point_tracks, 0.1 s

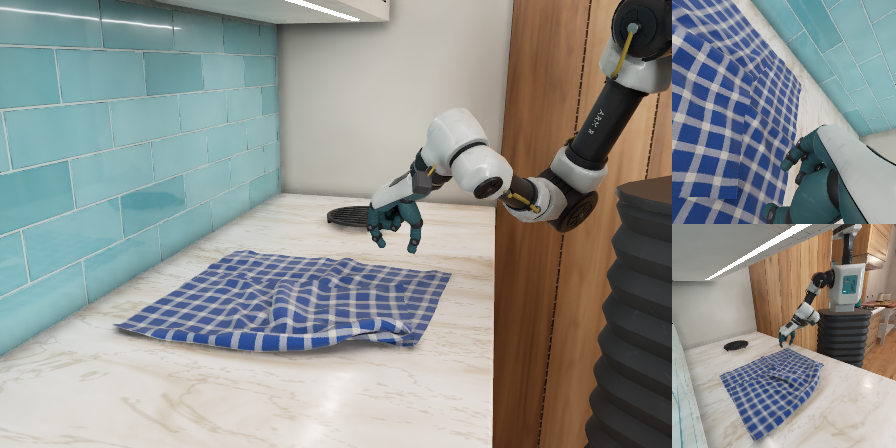R 103 33 959, 12 86 50, -88 -14 45, 24, tips 15 19 125, 15 74 125, 6 43 74, -10 40 66, -22 40 59. Camera 376, 0 -96 -27
0: (390.0, 179.8, 0.899)
1: (407.3, 244.5, 0.949)
2: (383.3, 240.5, 0.969)
3: (0.015, 0.019, 0.125)
4: (0.015, 0.074, 0.125)
5: (0.006, 0.043, 0.074)
6: (-0.010, 0.040, 0.066)
7: (-0.022, 0.040, 0.059)

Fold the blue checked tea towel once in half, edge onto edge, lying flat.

0: (383.2, 177.0, 0.895)
1: (400.9, 242.7, 0.943)
2: (377.1, 238.9, 0.963)
7: (-0.021, 0.039, 0.058)
